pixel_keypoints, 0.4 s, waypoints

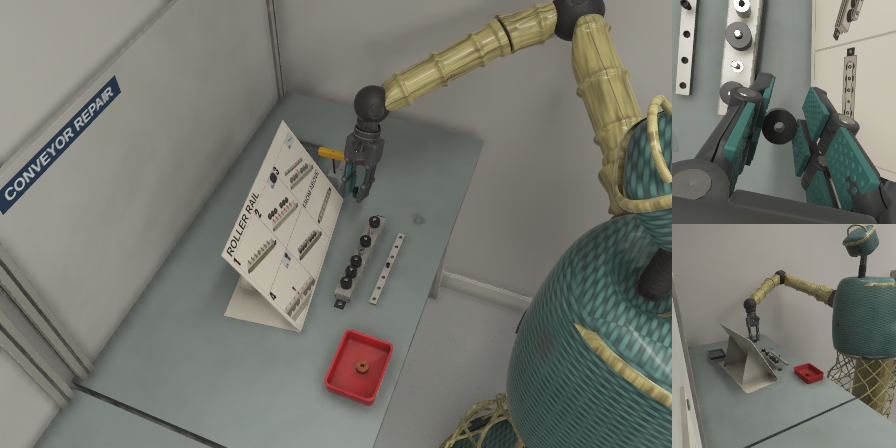R 51 -85 1519, -14 82 55, -87 -38 33, 27. Base. Camera 2128, -2 -62 -78

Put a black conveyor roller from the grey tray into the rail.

R538424490535490493528487486 B500500500
